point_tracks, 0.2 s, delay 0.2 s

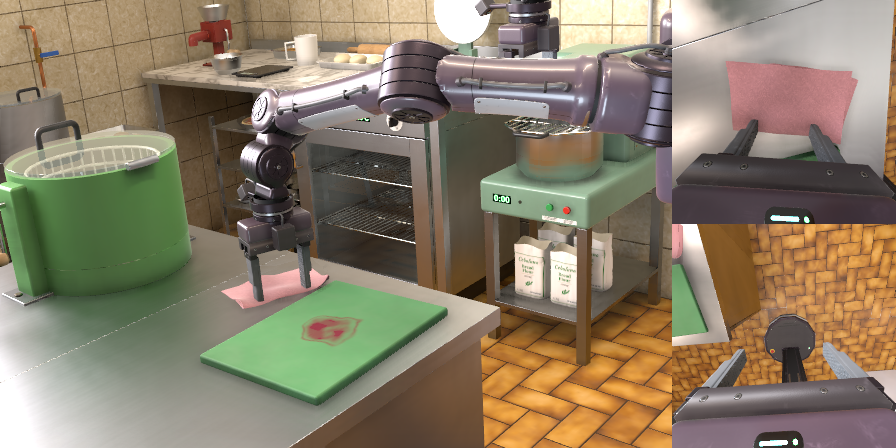R 317 -208 1397, 9 94 33, 68 -30 67, 110. L -88 101 1394, 9 94 32, 88 -23 41, 73. Camera 1443, -9 -94 -33
0: (528.0, 20.6, 1.357)
1: (507.7, 103.8, 1.353)
2: (549.5, 87.8, 1.440)
10: (272.7, 215.7, 1.355)
11: (306.8, 278.1, 1.413)
12: (254.7, 292.8, 1.375)

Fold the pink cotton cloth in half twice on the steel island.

0: (529.1, 20.2, 1.356)
1: (508.8, 103.4, 1.352)
2: (550.6, 87.4, 1.439)
10: (273.8, 220.3, 1.356)
11: (299.3, 284.7, 1.409)
12: (263.8, 294.6, 1.383)
